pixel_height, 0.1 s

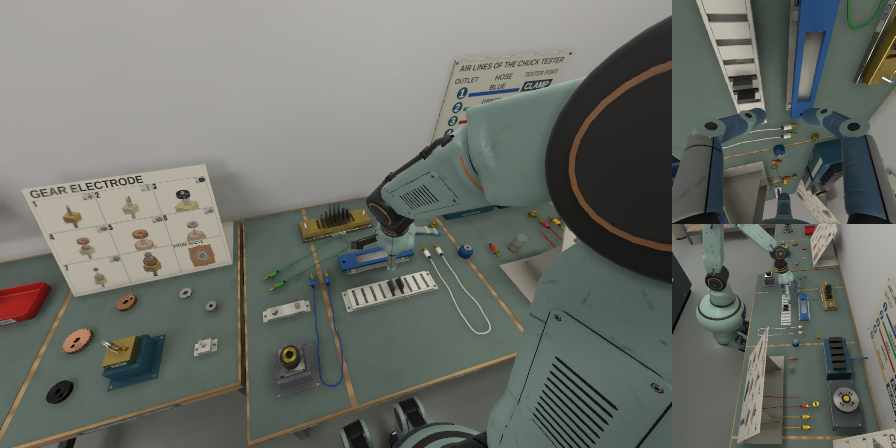R 154 524 407, 21 93 29, 24 -33 91, 102, tips 0 -32 147, 28 16 147, -98 57 127. Base. Camera 650, 0 72 69, 100 0 0

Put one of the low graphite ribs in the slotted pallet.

R405262107480502498500i500500501 B500500500
